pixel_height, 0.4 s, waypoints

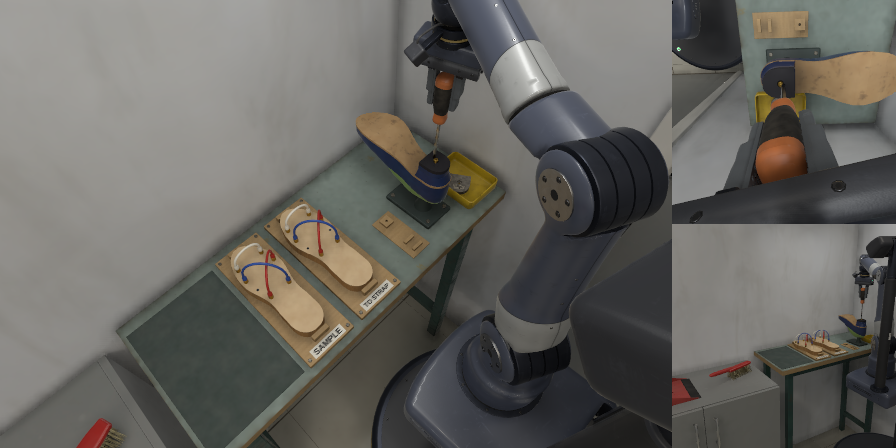R 147 553 619, 0 100 1, -85 0 52, 29. Base. Camera 884, -6 83 55, 100 7 0

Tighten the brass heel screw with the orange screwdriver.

R442099330500514500471
